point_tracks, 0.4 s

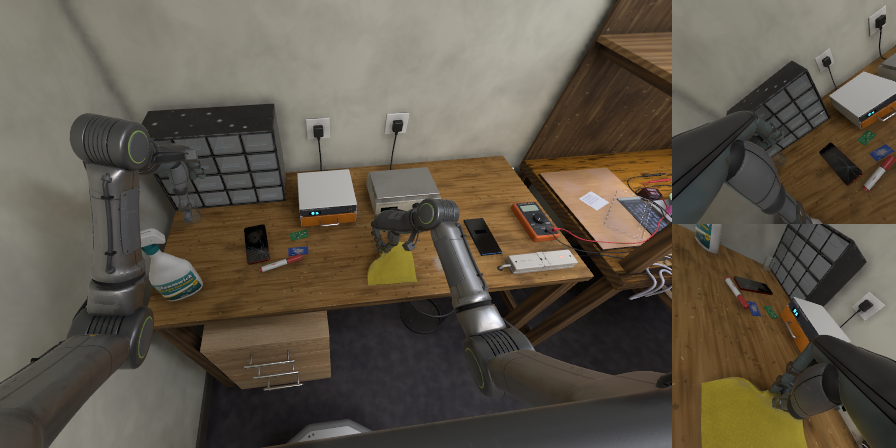R 143 68 923, 0 64 77, -76 -50 41, 0, tips 18 43 150, 28 59 149, 9 60 151, -12 51 67, -26 49 61. L -326 -70 687, 0 64 77, 12 76 -64, 114, tips 18 13 147, 25 -124 148, 5 -124 149, -15 -125 145, -33 -123 122. Camera 809, 0 -64 -77
0: (387.1, 220.0, 0.831)
1: (384.4, 247.0, 0.919)
2: (379.0, 243.5, 0.927)
3: (0.018, 0.043, 0.150)
4: (0.028, 0.059, 0.149)
5: (0.009, 0.060, 0.151)
6: (-0.012, 0.051, 0.067)
7: (-0.026, 0.049, 0.061)
10: (169.8, 148.7, 0.595)
11: (186.2, 214.2, 0.645)
12: (197.0, 173.0, 0.730)
13: (0.018, 0.013, 0.147)
14: (0.025, -0.124, 0.148)
15: (0.005, -0.124, 0.149)
16: (-0.015, -0.125, 0.145)
17: (-0.033, -0.123, 0.122)

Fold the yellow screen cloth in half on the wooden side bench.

0: (398.1, 224.9, 0.806)
1: (394.9, 251.2, 0.896)
2: (388.5, 248.7, 0.902)
3: (0.019, 0.067, 0.141)
4: (0.026, 0.051, 0.146)
5: (0.007, 0.050, 0.145)
10: (170.0, 148.7, 0.595)
11: (186.4, 214.2, 0.645)
12: (197.1, 173.0, 0.730)
